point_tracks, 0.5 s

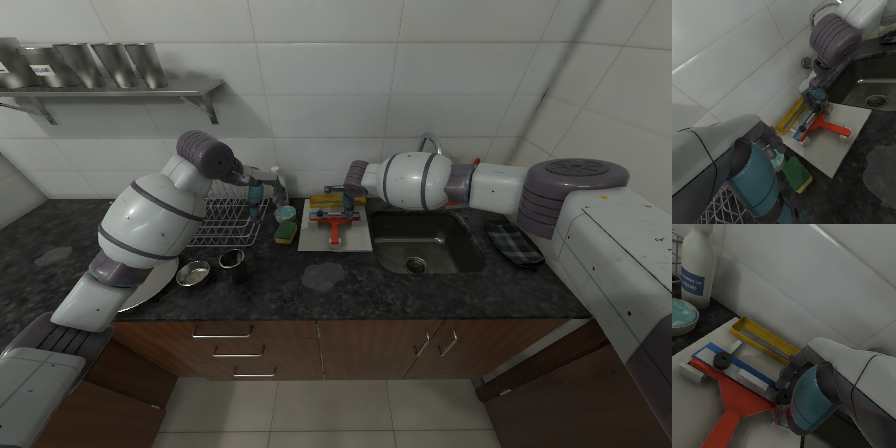R 54 -48 908, 2 75 66, 0 -66 75, 26, tips 21 36 153, 34 81 154, 9 84 154. L -207 -47 693, 0 74 67, -41 61 -68, 86, tips 21 -5 153, 30 -111 155, 6 -112 154. Base. Head 0 42. Camera 644, 0 -74 -67
0: (349.0, 185.6, 0.828)
1: (348.7, 214.6, 0.891)
2: (348.2, 207.6, 0.925)
3: (0.021, 0.036, 0.153)
4: (0.034, 0.081, 0.154)
5: (0.009, 0.084, 0.154)
10: (259.3, 173.4, 0.613)
11: (257.0, 218.2, 0.657)
12: (277.9, 198.7, 0.729)
13: (0.021, -0.005, 0.153)
14: (0.030, -0.111, 0.155)
15: (0.006, -0.112, 0.154)
base: (0.000, 0.000, 0.000)
head: (-0.002, 0.735)

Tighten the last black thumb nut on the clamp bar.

0: (349.6, 185.3, 0.827)
1: (350.4, 213.4, 0.894)
2: (346.5, 207.9, 0.920)
3: (0.022, 0.039, 0.153)
4: (0.034, 0.078, 0.154)
5: (0.009, 0.078, 0.154)
10: (258.9, 173.4, 0.614)
11: (256.5, 218.2, 0.658)
12: (277.6, 198.7, 0.730)
15: (0.006, -0.112, 0.155)
